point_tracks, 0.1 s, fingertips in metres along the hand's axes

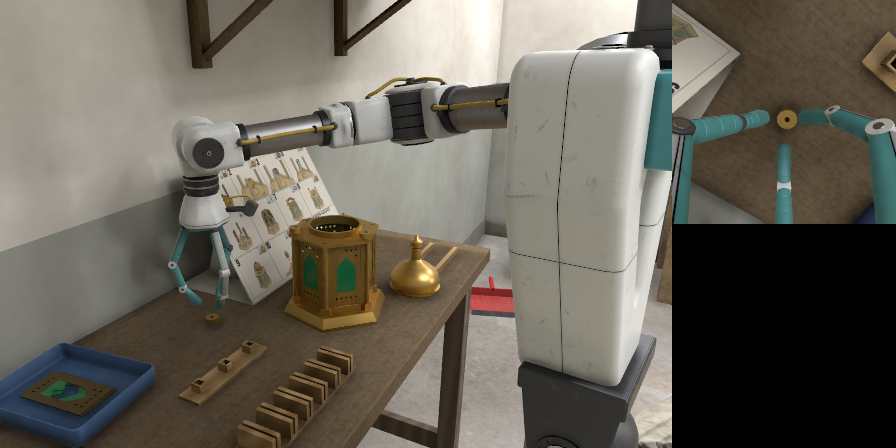R -228 137 1000, 0 94 34, -36 31 -88, 35, tips 0 -24 199, 21 12 200, -20 12 199. Base. Camera 511, -1 -94 -33
0: (205.1, 236.4, 0.960)
1: (218.9, 291.1, 1.024)
2: (202.1, 304.0, 0.976)
3 thumb: (0.000, -0.024, 0.199)
4 index: (0.021, 0.012, 0.200)
5 middle: (-0.020, 0.012, 0.199)
base: (0.000, 0.000, 0.000)

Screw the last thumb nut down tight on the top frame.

0: (204.9, 236.9, 0.960)
1: (218.7, 291.6, 1.024)
2: (201.8, 304.6, 0.976)
3 thumb: (0.000, -0.024, 0.200)
5 middle: (-0.020, 0.013, 0.199)
